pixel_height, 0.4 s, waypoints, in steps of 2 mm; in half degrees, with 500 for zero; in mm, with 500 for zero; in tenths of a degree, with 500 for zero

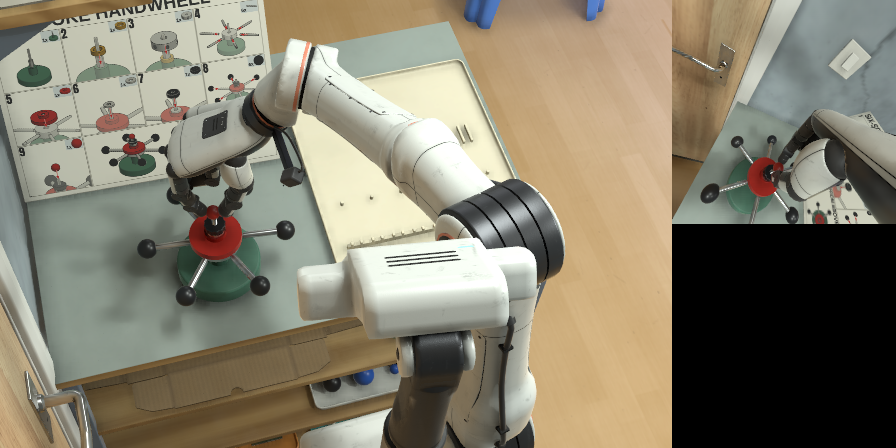R -136 1267 850, 1 100 0, -100 1 1, 4, tips 22 49 176, 22 84 178, 9 64 89, -14 60 80, -31 59 72. Base. Camera 2333, 3 84 54, 100 -3 0

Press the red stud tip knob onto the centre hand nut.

R212207531500500501496t501510497i501491497m500500500r500500500l501500500 B500500500
